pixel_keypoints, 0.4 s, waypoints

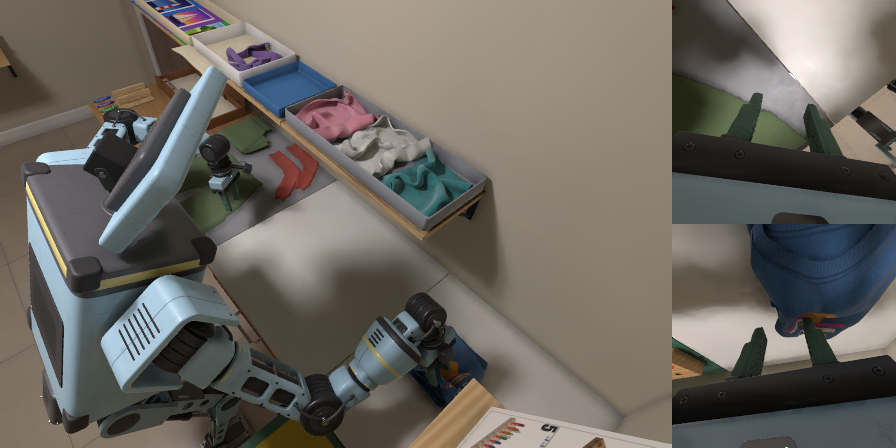R 259 373 959, 28 84 47, 72 -51 47, 44. L -353 -74 1310, 8 75 66, -26 65 -71, 50. Base. Camera 1831, 3 -66 -75

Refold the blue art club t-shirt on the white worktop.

R590655494589718497604692497 L387422500392476500401457500 B500500500
